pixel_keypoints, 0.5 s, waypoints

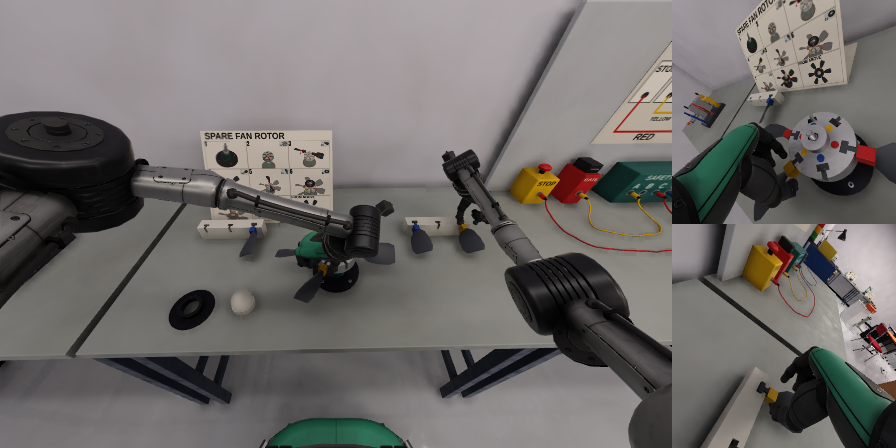R 403 -9 682, 0 73 68, 100 -1 1, 19, tips 15 23 124, 15 71 126, 6 43 74, -10 41 65, -21 39 59. L -32 97 526, -2 73 69, 76 46 -47, 19, tips 15 -23 124, 15 -71 126, 6 -44 74, -10 -40 66, -21 -39 60. Base. Head 0 39. Camera 537, 0 -73 -69

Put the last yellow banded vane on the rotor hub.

R648445500625494500636494500t501500500i499500499m500500501r500500500l500500500 L464474502476539501461527501t500501500i500500500m500500500r500500500l500500500 B500500500
